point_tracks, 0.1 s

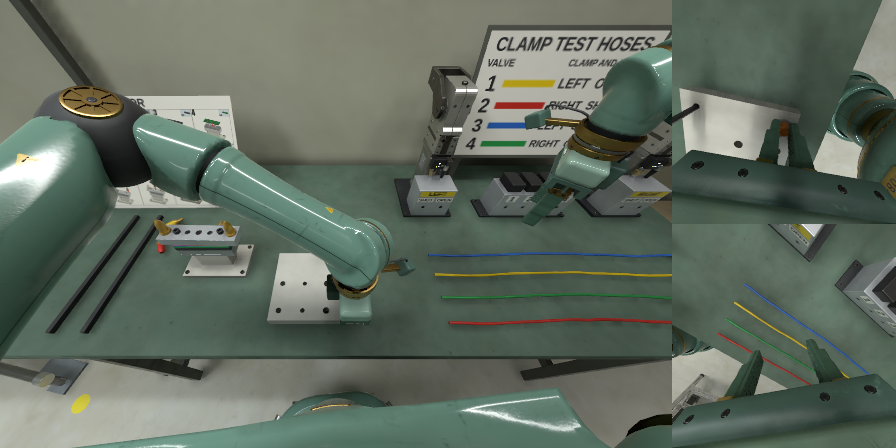R 371 -31 415, 1 64 77, 65 -59 48, 61. L 30 168 451, 0 64 77, 0 77 -64, 13. Base. Camera 501, 0 -64 -77
0: (591.8, 148.5, 0.323)
1: (530.1, 219.0, 0.396)
2: (539.8, 194.9, 0.435)
10: (353.5, 279.6, 0.359)
11: (350.3, 314.5, 0.441)
12: (349.6, 298.1, 0.462)
base: (0.000, 0.000, 0.000)

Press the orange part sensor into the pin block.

0: (592.1, 148.5, 0.323)
1: (530.1, 219.0, 0.396)
2: (539.9, 194.9, 0.434)
10: (348.7, 267.8, 0.338)
11: (346.2, 303.2, 0.424)
12: (345.9, 292.9, 0.437)
